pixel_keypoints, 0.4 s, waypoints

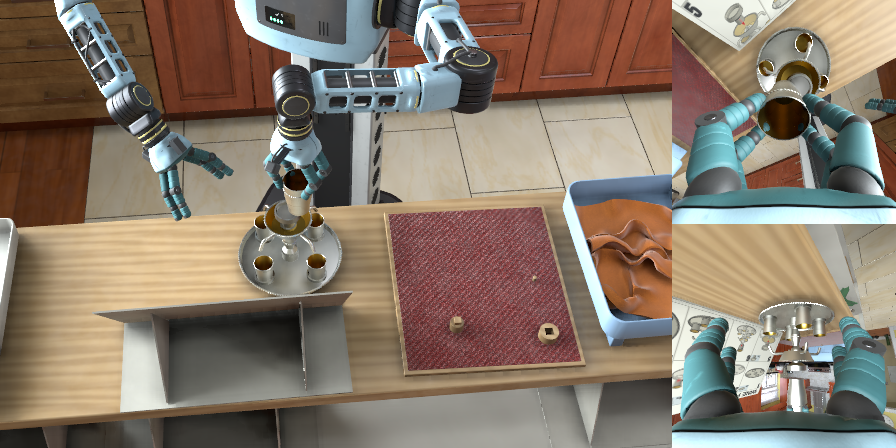R -266 -64 1863, 58 75 30, 56 -64 52, 112, tips 19 -66 131, 19 66 131, -19 66 131, -19 -66 131. L -69 -77 1701, 0 63 78, -88 -38 30, 36, tips 19 26 130, 19 -26 131, -19 -25 131, -19 25 131. Base. Camera 1525, 0 -63 -78

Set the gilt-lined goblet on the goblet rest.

R328381500t500500500i500500500m500500500r500500500 L447364509440426508458439510t499491497i500517495m500515496r500485495 B500500500
